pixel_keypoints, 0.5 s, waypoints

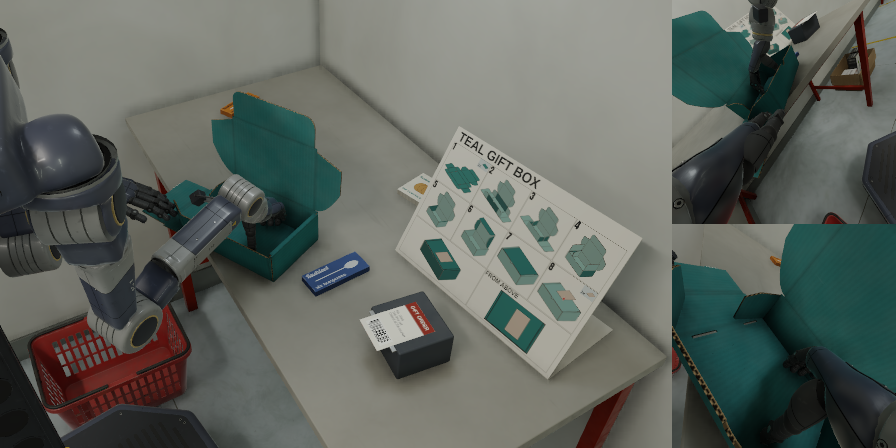R -169 27 1426, 1 74 67, 18 -66 73, 91, tips 15 -7 124, 21 98 125, 4 99 124, -13 100 122, -28 100 105. L -469 4 1464, 10 79 60, -99 7 8, 29, tips 56 -104 74, 27 -143 96, 5 -153 102, -17 -145 97, -39 -123 86. Base. Camera 1774, 0 -75 -66

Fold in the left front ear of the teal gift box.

R419464506417550506430503503t500503501i500500500m500500501r500499500l500500500 L294421508297488506315488505t500500501i500500500m499501502r500499498l500500500 B500500500
